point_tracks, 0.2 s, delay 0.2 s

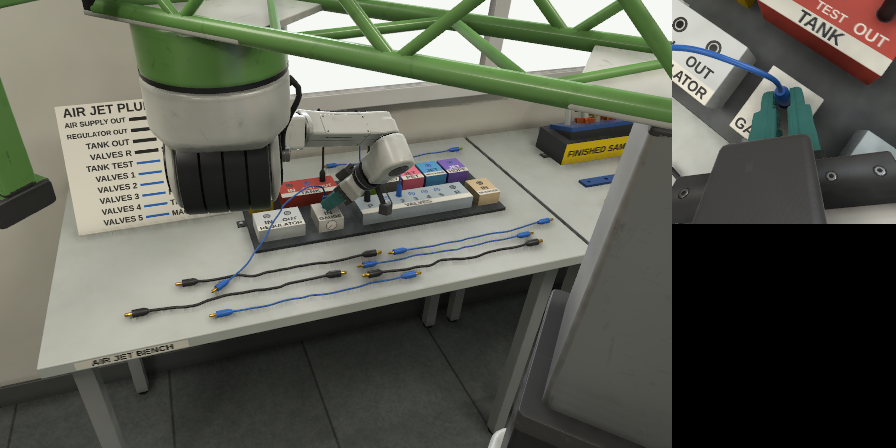R -15 -53 1279, -62 41 68, 46 -51 73, 12. Base. Camera 755, 2 -82 -57
0: (360.8, 178.2, 1.198)
1: (325.4, 204.4, 1.267)
2: (331.8, 197.9, 1.290)
base: (0.000, 0.000, 0.000)

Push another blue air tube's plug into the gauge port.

0: (361.1, 177.8, 1.196)
1: (324.1, 205.7, 1.260)
2: (333.3, 196.3, 1.294)
